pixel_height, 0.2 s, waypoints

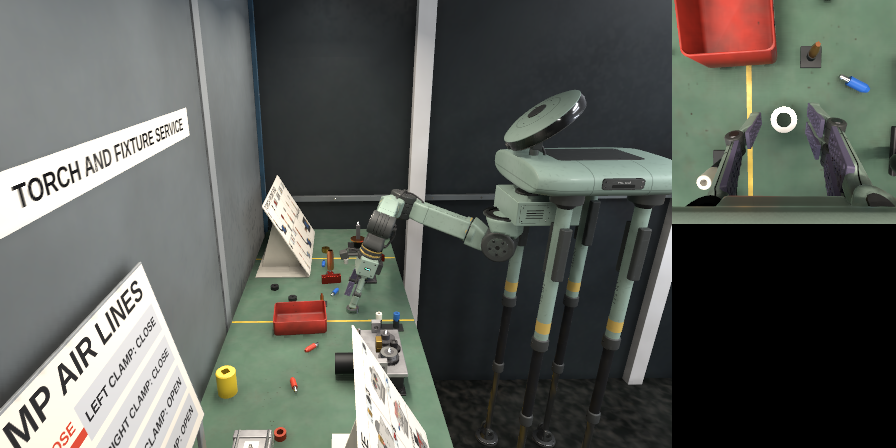R 45 682 1180, -32 95 0, -1 0 100, 58. Base. Camera 730, 0 35 94, 100 1 0

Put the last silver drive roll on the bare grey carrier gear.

R351300035499499500500 B500500500
